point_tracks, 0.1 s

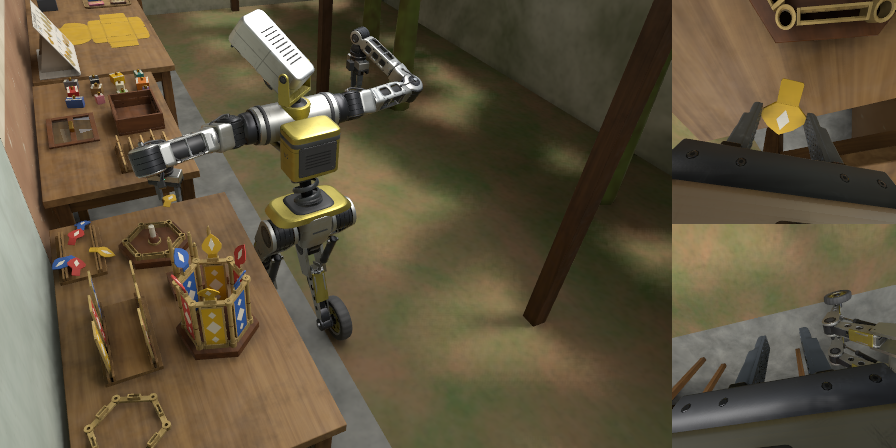R 83 -573 2190, -5 77 63, 42 59 -69, 39. L -598 -96 1893, -7 70 71, -99 -10 1, 53. Base. Camera 1233, 5 -77 -63
0: (357.2, 57.1, 2.115)
1: (351.7, 82.3, 2.211)
2: (358.1, 88.1, 2.170)
10: (163.2, 170.6, 1.808)
11: (158.6, 195.1, 1.894)
12: (178.8, 197.3, 1.893)
base: (0.000, 0.000, 0.000)

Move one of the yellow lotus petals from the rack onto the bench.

0: (357.1, 57.1, 2.115)
1: (351.7, 82.3, 2.211)
2: (358.0, 88.1, 2.170)
10: (171.9, 168.9, 1.821)
11: (167.6, 193.5, 1.907)
12: (186.9, 193.7, 1.913)
